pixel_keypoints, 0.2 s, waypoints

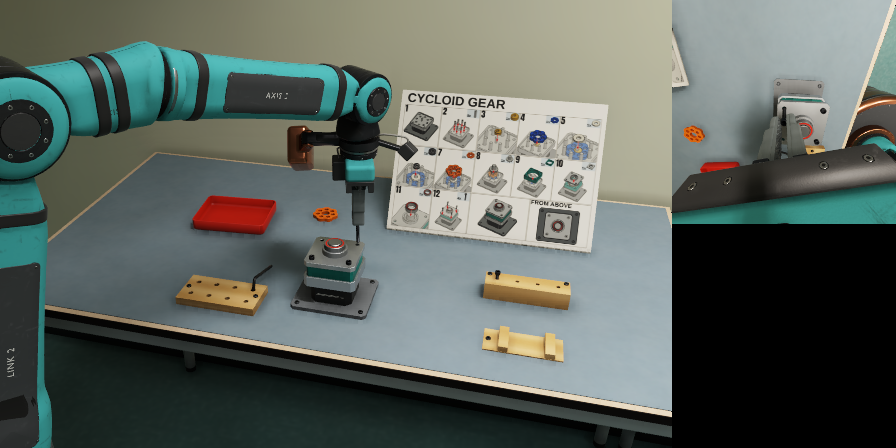R 39 -14 1231, 1 87 49, 2 49 -87, 9. Camera 749, -1 -87 -49

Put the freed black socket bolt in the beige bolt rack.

R525386495526475492523482499
